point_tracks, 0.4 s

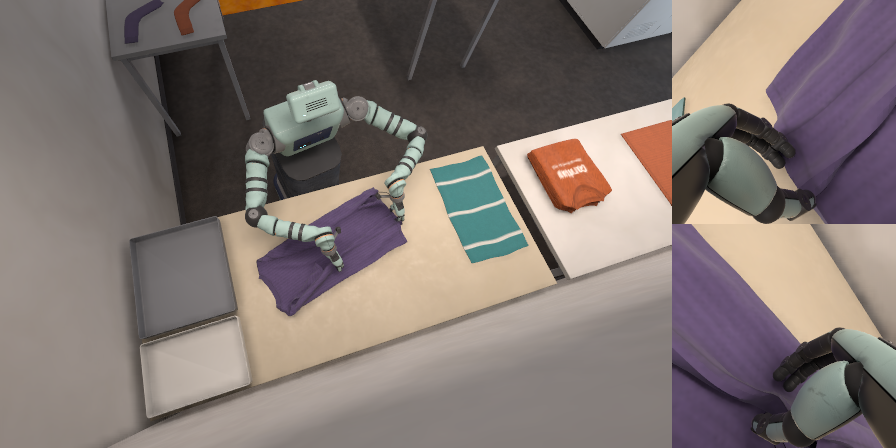R -1 168 1425, -9 25 96, 54 82 -16, 33, tips 13 17 104, 18 63 105, 3 63 105. L 275 -44 1511, -10 23 97, -54 -83 14, 32, tips 12 -17 104, 18 -62 105, 3 -62 105. Base. Camera 1430, 3 -34 -94
0: (337.3, 256.7, 1.310)
1: (331.5, 255.6, 1.430)
2: (338.0, 265.7, 1.421)
3: (0.013, 0.017, 0.104)
4: (0.018, 0.063, 0.105)
5: (0.003, 0.063, 0.105)
10: (400.9, 206.5, 1.394)
11: (390.1, 209.1, 1.514)
12: (396.3, 218.2, 1.507)
13: (0.012, -0.017, 0.104)
14: (0.018, -0.062, 0.105)
15: (0.003, -0.062, 0.105)
base: (0.000, 0.000, 0.000)

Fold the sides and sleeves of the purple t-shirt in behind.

0: (335.0, 253.3, 1.313)
1: (329.1, 252.0, 1.435)
2: (337.5, 264.8, 1.421)
3: (0.013, 0.009, 0.104)
4: (0.018, 0.070, 0.105)
5: (0.003, 0.070, 0.105)
10: (398.3, 203.1, 1.399)
11: (387.4, 205.7, 1.520)
12: (395.7, 217.4, 1.507)
13: (0.012, -0.009, 0.104)
14: (0.018, -0.070, 0.105)
15: (0.003, -0.070, 0.105)
